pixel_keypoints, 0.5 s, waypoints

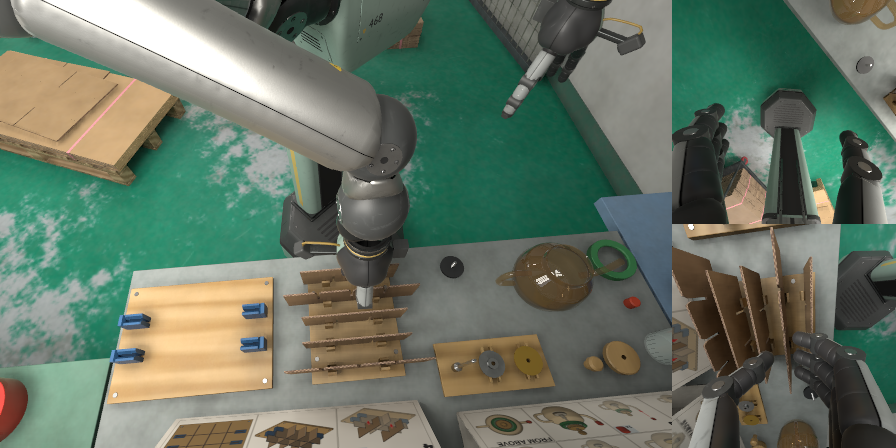R 40 93 559, 1 49 87, -6 -87 49, 22, tips 0 -21 145, 23 19 146, 0 19 146, -23 19 146. L 349 -241 593, 1 49 87, -71 62 -33, 126, tips 0 76 145, 23 -74 147, 0 -74 147, -23 -74 147. Base. Camera 673, -1 -49 -87

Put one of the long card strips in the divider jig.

R528539513525604509522564513t500500500i500500500m500500500r500500500 L736193500672326500715267500 B500499500
